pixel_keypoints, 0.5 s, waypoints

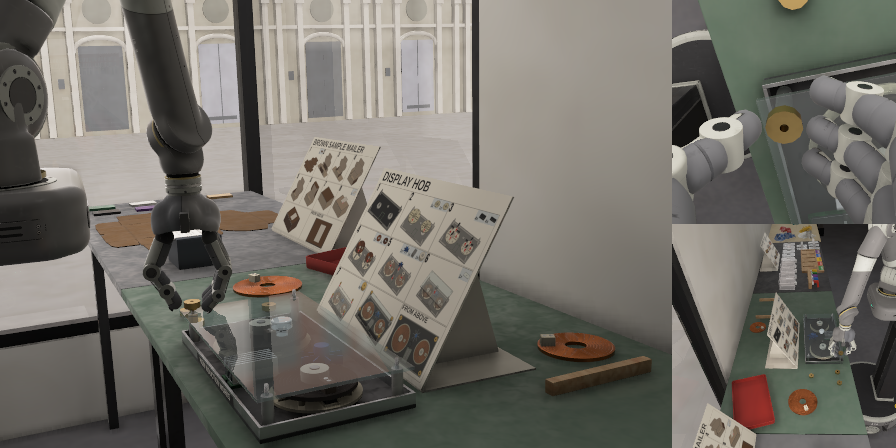R -244 121 1296, 3 98 19, 99 -6 15, 33, tips 0 -29 176, 30 26 178, 0 27 178, -30 26 178. Base. Camera 1292, -4 -98 -19

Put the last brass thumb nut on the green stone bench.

R351501500350601518360609482t500499500i500499500m500500500r500500500 B500500500
